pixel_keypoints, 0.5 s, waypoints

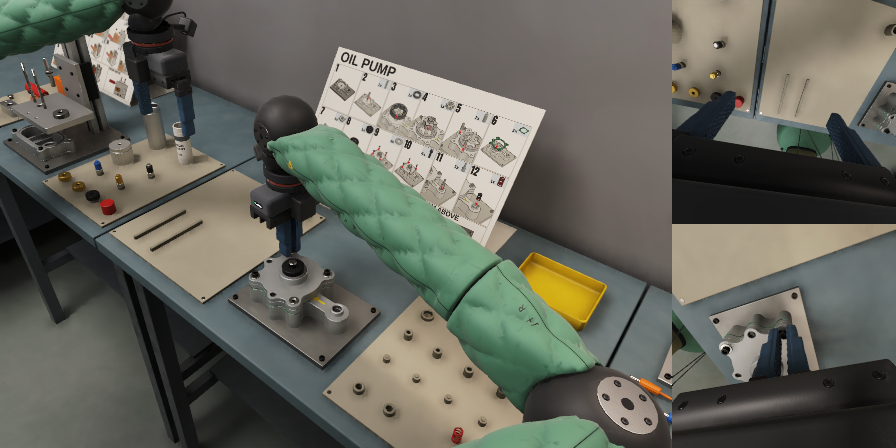R -74 35 833, -3 80 60, 70 -41 58, 8. L -293 -184 891, -3 79 61, 77 41 -49, 110. Base. Camera 1388, 3 -79 -61

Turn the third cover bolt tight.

R451437500449534504458527497 L317236499354358500309323500 B499500500
